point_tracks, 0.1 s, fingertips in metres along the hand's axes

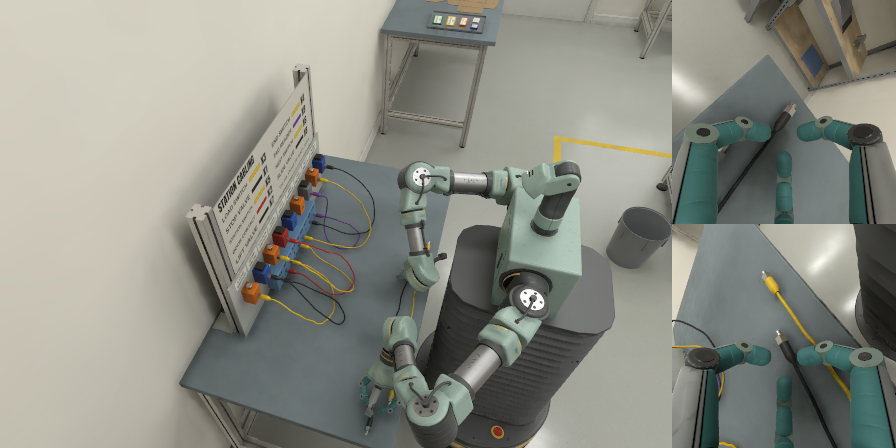R 264 143 1559, 6 -2 100, 0 100 2, 32, tips 0 -24 133, 21 12 132, -21 12 133. L 98 506 1241, -30 94 16, -37 4 -93, 32, tips 0 24 133, 21 -12 132, -21 -12 133. Base. Camera 1299, -3 -66 -75
0: (416.9, 269.4, 1.440)
1: (412.8, 257.4, 1.559)
2: (412.6, 272.6, 1.560)
3 thumb: (0.000, -0.024, 0.133)
4 index: (0.021, 0.012, 0.132)
5 middle: (-0.021, 0.012, 0.133)
10: (385.2, 370.4, 1.222)
11: (368.4, 414.0, 1.217)
12: (374.1, 406.0, 1.265)
13 thumb: (0.000, 0.024, 0.133)
14 index: (0.021, -0.012, 0.132)
15 middle: (-0.021, -0.012, 0.133)
base: (0.000, 0.000, 0.000)

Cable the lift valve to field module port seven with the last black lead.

0: (416.6, 268.6, 1.445)
1: (412.6, 256.7, 1.565)
2: (412.3, 272.0, 1.566)
10: (384.0, 373.4, 1.220)
11: (367.2, 417.1, 1.215)
12: (373.0, 408.9, 1.263)
